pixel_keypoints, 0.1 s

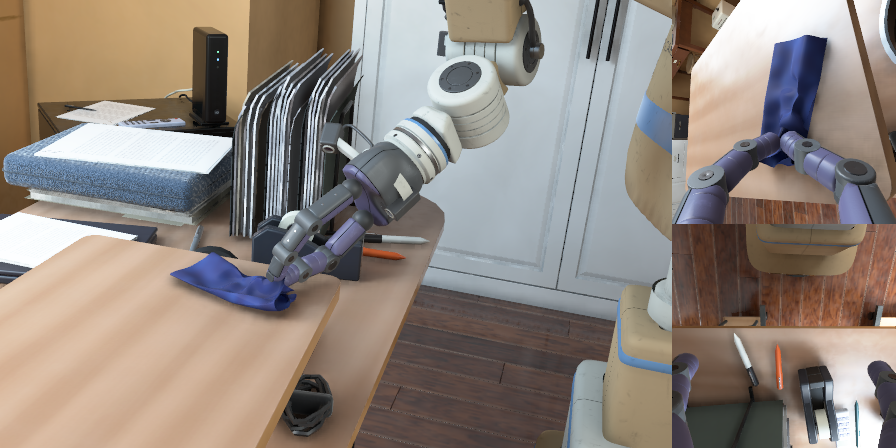R 165 -120 1128, -7 93 35, -29 32 -90, 126, tips 0 -74 146, 0 74 147. L -44 42 747, -72 67 -19, 19 45 87, 0, tips 0 5 148, 0 -10 148. Camera 1222, 7 -93 -35

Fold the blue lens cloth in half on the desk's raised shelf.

R632232500629349500611385500 L545440501452578501447565501t500492496i500511495
